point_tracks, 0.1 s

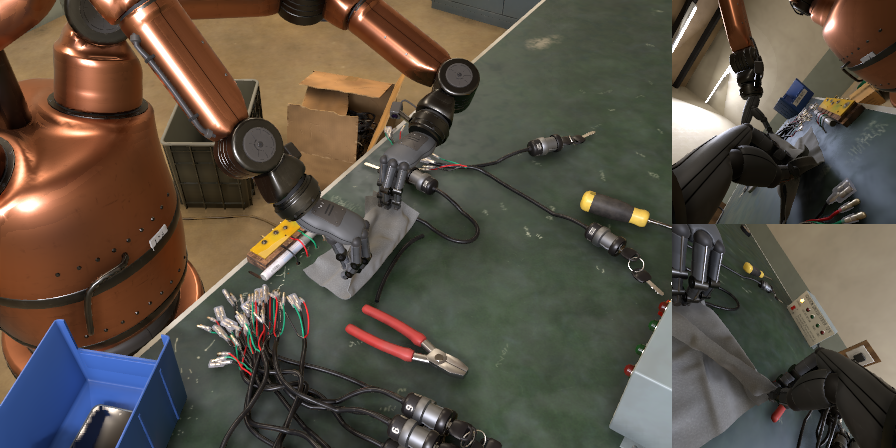R 20 52 931, 13 74 66, 94 12 -32, 0, tips 11 34 105, 16 43 106, 3 42 106, -10 38 102. L 76 -38 1062, -25 91 32, 53 -14 84, 0, tips 11 -33 105, 15 -44 106, 4 -42 106, -10 -38 102. Camera 755, -5 -72 -69
0: (338.6, 193.5, 0.852)
1: (342.6, 259.7, 0.934)
2: (356.4, 261.8, 0.928)
3: (0.011, 0.034, 0.105)
4: (0.016, 0.043, 0.106)
5: (0.003, 0.042, 0.106)
6: (-0.010, 0.038, 0.102)
10: (405.9, 125.0, 1.024)
11: (386.9, 197.9, 1.070)
12: (380.9, 199.4, 1.054)
13: (0.011, -0.033, 0.105)
14: (0.015, -0.044, 0.106)
15: (0.004, -0.042, 0.106)
16: (-0.010, -0.038, 0.102)

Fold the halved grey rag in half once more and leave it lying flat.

0: (326.6, 185.6, 0.860)
1: (330.9, 252.2, 0.943)
2: (344.5, 254.4, 0.936)
3: (0.015, 0.055, 0.097)
4: (0.016, 0.031, 0.101)
5: (0.004, 0.035, 0.102)
6: (-0.010, 0.039, 0.102)
10: (405.7, 124.9, 1.023)
11: (386.7, 197.9, 1.070)
12: (380.7, 199.3, 1.053)
13: (0.015, -0.054, 0.097)
14: (0.016, -0.030, 0.100)
15: (0.004, -0.036, 0.103)
